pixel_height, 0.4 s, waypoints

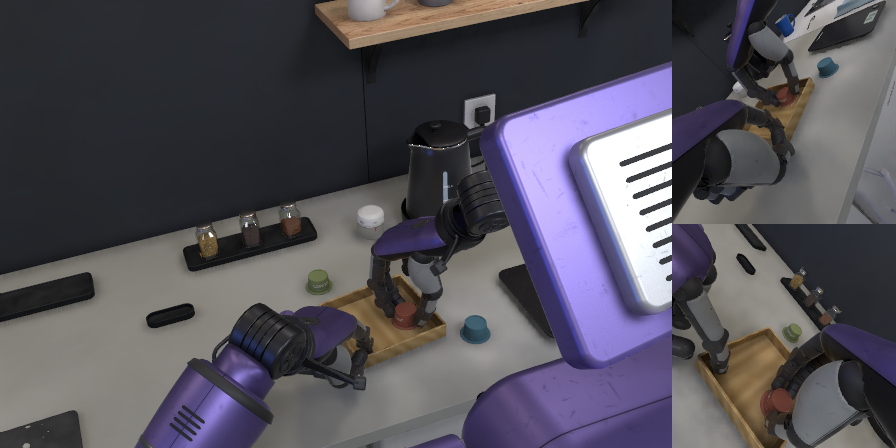R 63 1038 1177, -1 100 0, -74 0 68, 34, tips 27 52 217, 41 113 219, 11 112 219, -17 75 98, -39 73 89. L -75 1061 992, 3 100 9, -30 9 -95, 0, tips 57 -137 165, 50 -191 213, 9 -70 112, -18 -66 102, -39 -66 96. Camera 1069, -4 57 82, 100 7 0

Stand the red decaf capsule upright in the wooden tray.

R406309031500500500502t500498500i500502500m500502500r500500500l501500500 L336396001495500503500t500500500i499509503m500500500r500500500l500500500
